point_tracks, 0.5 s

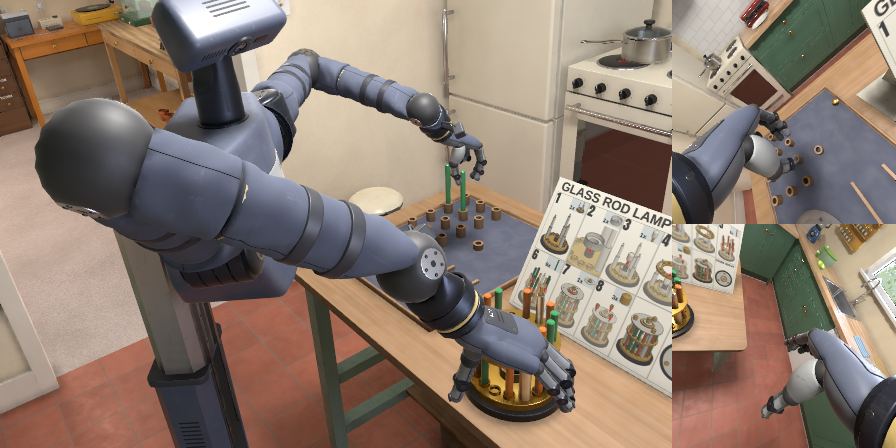R 201 195 734, 11 86 49, 99 -8 -8, 96, tips 15 -12 123, 21 106 124, 4 106 125, -13 107 122, -28 104 102. L 314 -112 1495, 12 86 49, -87 33 -36, 32, tips 15 -24 124, 23 -70 125, 7 -71 125, -10 -40 66, -22 -40 59. Base. Camera 892, -11 -86 -49
0: (508.7, 308.0, 0.675)
1: (455.9, 392.3, 0.739)
2: (556.1, 386.4, 0.730)
3: (0.015, -0.012, 0.123)
4: (0.021, 0.106, 0.124)
5: (0.004, 0.106, 0.125)
6: (-0.013, 0.107, 0.122)
7: (-0.028, 0.104, 0.102)
10: (465.1, 129.2, 1.436)
11: (457.4, 179.4, 1.486)
12: (474.6, 172.9, 1.505)
13: (0.015, -0.024, 0.124)
14: (0.023, -0.070, 0.125)
15: (0.007, -0.071, 0.125)
16: (-0.010, -0.040, 0.066)
17: (-0.022, -0.040, 0.059)
base: (0.000, 0.000, 0.000)

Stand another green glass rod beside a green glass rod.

0: (508.8, 308.4, 0.675)
1: (456.0, 392.7, 0.738)
2: (556.2, 386.8, 0.729)
10: (462.7, 115.7, 1.530)
11: (456.3, 163.7, 1.577)
12: (470.5, 157.0, 1.601)
16: (-0.010, -0.040, 0.065)
17: (-0.021, -0.040, 0.059)
